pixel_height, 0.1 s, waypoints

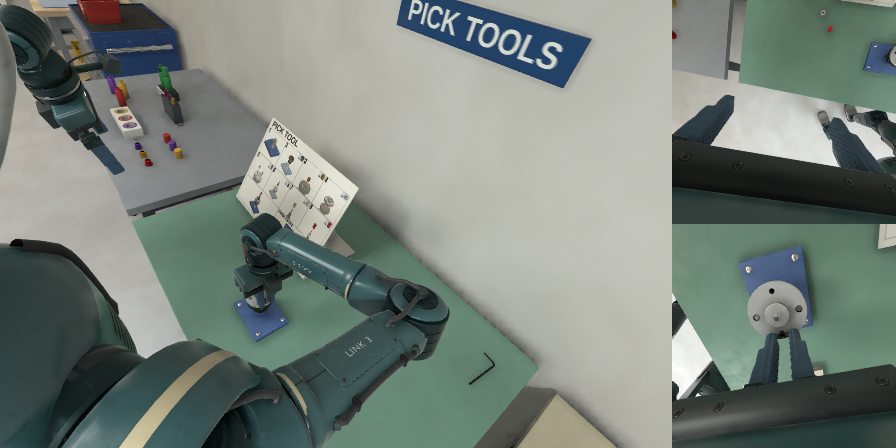R -86 644 427, 0 100 0, 79 0 61, 14. L -396 368 559, 9 95 28, 57 19 -80, 110. Base. Camera 747, 8 68 73, 99 -11 0

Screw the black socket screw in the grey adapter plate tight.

R266298103500443500500 L106145380 B500500500
